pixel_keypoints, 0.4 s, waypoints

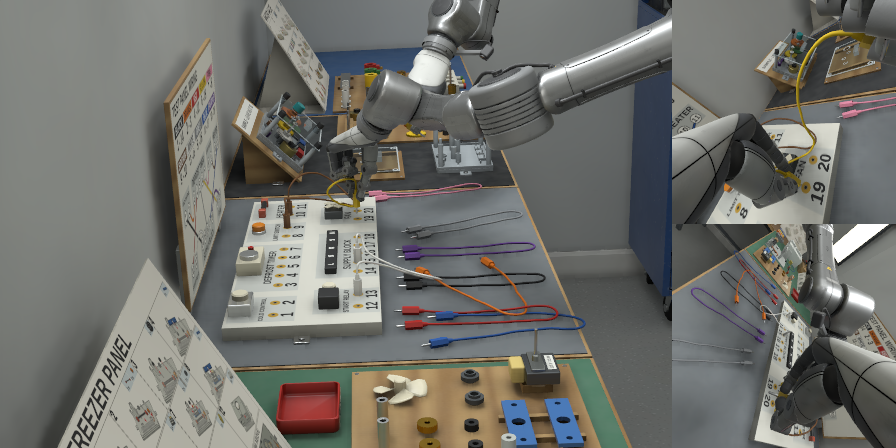R 152 -178 2126, -26 87 42, -30 34 -89, 0, tips 18 41 123, 19 62 124, 7 49 68, -11 46 60. L 35 -61 2076, 1 93 37, 70 26 -67, 1, tips 16 -37 135, 18 -59 136, 7 -49 68, -11 -47 60. Base. Camera 734, -5 -94 -34

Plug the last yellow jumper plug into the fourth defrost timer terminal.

R598272500t500513495i503488494m500500500r500500501 L521368500520462503515458501t502478492i504524490m500500500r500500500 B500500500
